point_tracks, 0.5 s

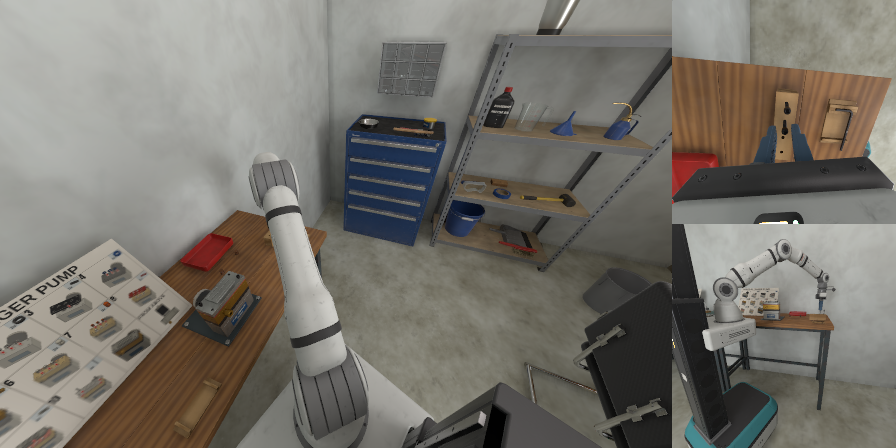R -262 -25 966, 0 76 64, 99 10 -12, 20. Base. Head -51 40. Camera 1496, 0 -76 -64
0: (269.0, 193.5, 0.889)
1: (269.8, 216.7, 0.969)
2: (278.7, 217.6, 0.964)
base: (0.000, 0.000, 0.000)
head: (-0.886, 0.701)

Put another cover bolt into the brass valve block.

0: (269.3, 194.4, 0.891)
1: (272.3, 217.7, 0.970)
2: (276.8, 218.2, 0.967)
